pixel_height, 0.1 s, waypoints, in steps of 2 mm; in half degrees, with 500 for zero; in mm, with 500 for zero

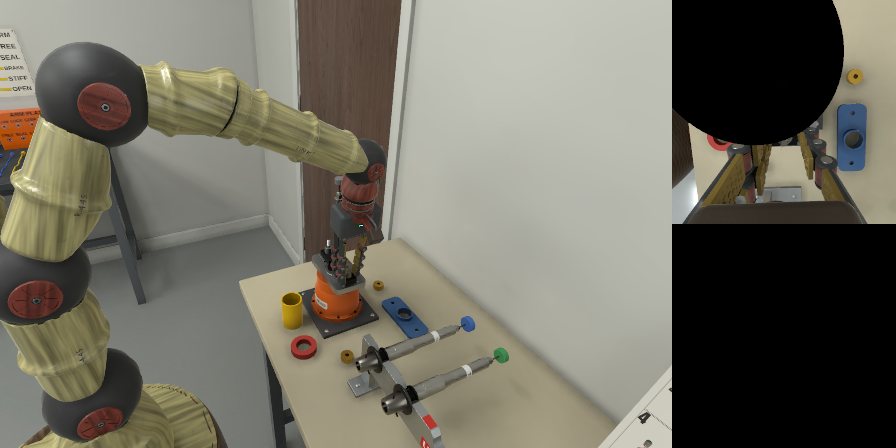R 35 531 693, -7 99 14, 90 0 44, 29. Camera 1506, 1 51 86, 100 -2 0

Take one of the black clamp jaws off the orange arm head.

R348257504500501500488
